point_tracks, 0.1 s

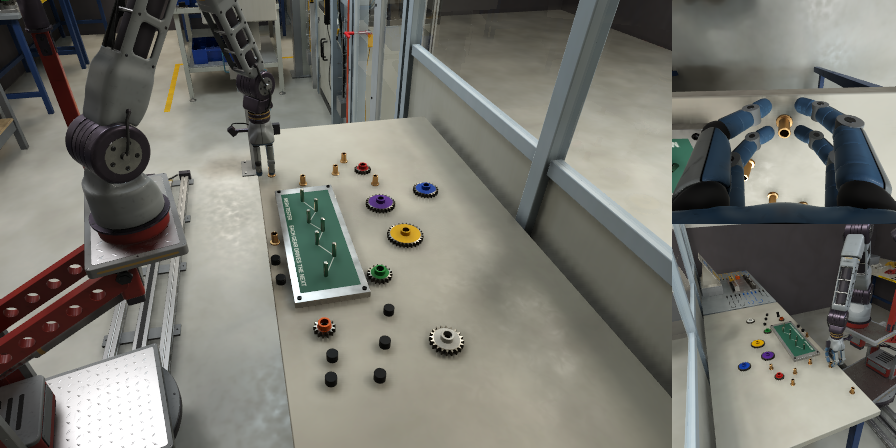R -209 -167 1330, 0 80 60, -20 -59 78, 25, tips 18 -21 147, 18 20 147, -18 20 147, -18 -20 147. Base. Camera 1548, 0 -80 -60
0: (259.8, 128.6, 1.257)
1: (264.6, 170.1, 1.312)
2: (263.4, 162.6, 1.347)
3: (0.018, -0.021, 0.147)
4: (0.018, 0.020, 0.147)
5: (-0.018, 0.020, 0.147)
6: (-0.018, -0.020, 0.147)
base: (0.000, 0.000, 0.000)

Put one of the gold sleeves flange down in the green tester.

0: (260.0, 130.3, 1.260)
1: (264.8, 171.6, 1.315)
2: (263.6, 164.0, 1.350)
